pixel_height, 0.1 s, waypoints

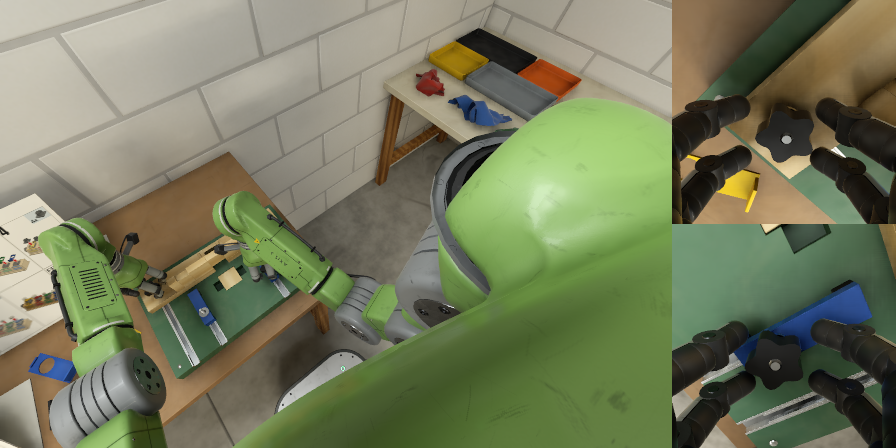R -188 737 302, 0 100 0, -22 0 98, 37, tips 19 -29 146, 18 24 146, -18 24 146, -18 -28 146. L -480 736 239, 0 100 0, 100 0 -8, 39, tips 18 27 146, 18 -29 146, -18 -29 146, -18 26 146. Base. Camera 818, 0 86 50, 100 0 0

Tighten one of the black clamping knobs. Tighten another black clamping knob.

R265263080500500500499t500502501i500503500m500503501r500500500 L145285098500500500499t500500500i500502500m500503500r500500500 B500500500
